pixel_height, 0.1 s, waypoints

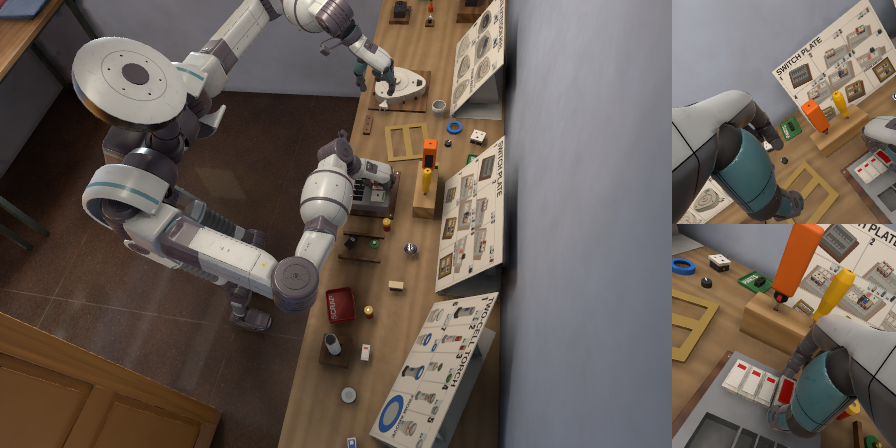R -11 1265 900, 3 99 15, 98 0 -20, 23, tips 22 28 153, 22 87 154, 8 56 78. L 1 989 1069, 0 100 0, -94 0 33, 41, tips 21 -16 153, 21 -100 154, 9 -54 93. Base. Camera 1335, -11 85 51, 99 13 0

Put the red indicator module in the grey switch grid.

R379186066500499500486t500502500i500498500m500500500 L376088346500499501501t500500500i500499500m500500500 B500500500
